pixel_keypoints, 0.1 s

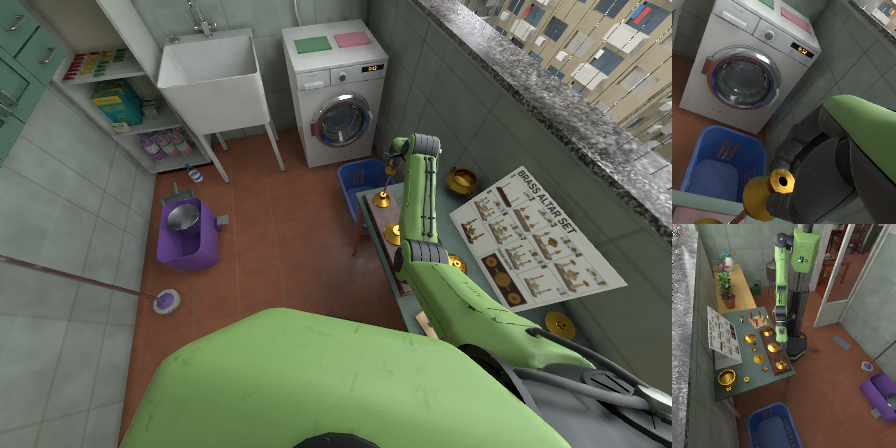R 200 -209 778, -1 38 92, 5 -92 38, 13, tips 14 32 124, 24 61 125, 5 60 125, -10 43 56. Base. Camera 884, 0 -48 -88

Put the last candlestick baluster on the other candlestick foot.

R567376514555416516556409509t503517494i498490496m500492496r500500500 B500500500
